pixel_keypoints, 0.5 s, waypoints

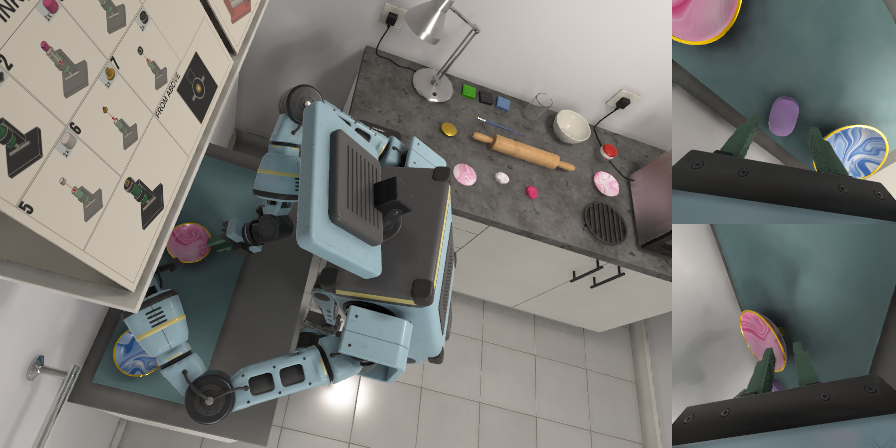R -330 57 1250, -85 23 47, 52 44 73, 26. L -474 183 1132, -24 43 87, 33 88 -34, 68. Camera 1250, 24 -43 -87

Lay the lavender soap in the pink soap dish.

R421452488394463523407478510 L304585500
